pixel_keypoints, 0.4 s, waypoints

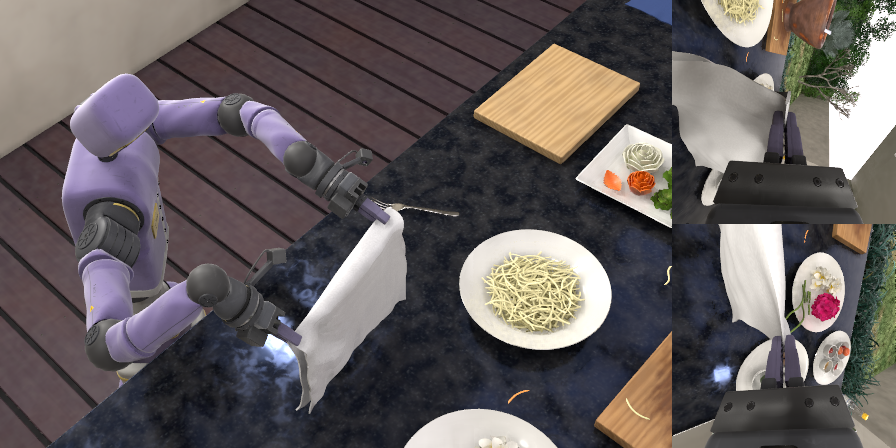R -71 181 1378, 66 51 56, 67 -5 -74, 2. L 80 -10 1536, 80 59 -8, 26 -46 -85, 2. Camera 1440, -6 -65 -75

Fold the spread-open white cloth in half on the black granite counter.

R433633494482677497490676500 L496440507556484510553492507
